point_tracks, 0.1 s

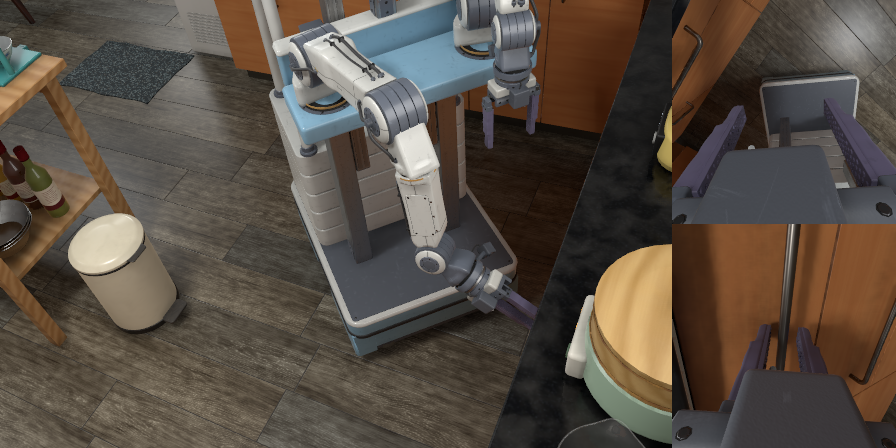R 387 190 1291, 83 56 6, -34 42 84, 26. L 350 -180 1368, 16 66 74, -94 33 -9, 80. Camera 1889, -16 -66 -74
0: (487.0, 287.7, 1.284)
1: (545.7, 319.1, 1.272)
2: (531.3, 326.3, 1.310)
10: (510.5, 85.3, 1.280)
11: (486.0, 141.4, 1.363)
12: (531.4, 125.4, 1.373)

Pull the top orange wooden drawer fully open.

0: (487.0, 287.6, 1.284)
1: (541.5, 321.0, 1.283)
2: (535.2, 324.2, 1.300)
10: (510.6, 85.2, 1.280)
11: (486.0, 141.3, 1.363)
12: (531.4, 125.4, 1.373)
